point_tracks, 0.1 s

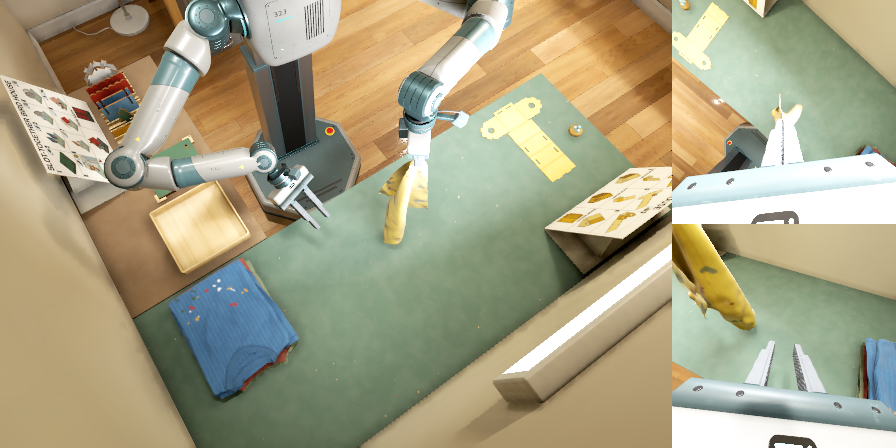R -46 -14 1336, 57 63 52, -63 75 -22, 34. L 206 -158 1122, 16 37 91, -12 93 -35, 2. Base. Camera 1452, 1 -35 -94
0: (294.1, 191.2, 1.274)
1: (325.2, 211.6, 1.342)
2: (313.5, 225.3, 1.330)
10: (418.7, 132.4, 1.012)
11: (418.1, 163.1, 1.118)
12: (418.6, 155.4, 1.126)
base: (0.000, 0.000, 0.000)

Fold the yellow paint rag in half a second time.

0: (294.1, 191.1, 1.274)
1: (325.2, 211.6, 1.342)
2: (313.5, 225.3, 1.330)
10: (418.7, 132.4, 1.012)
11: (418.1, 162.8, 1.118)
12: (418.6, 155.7, 1.125)
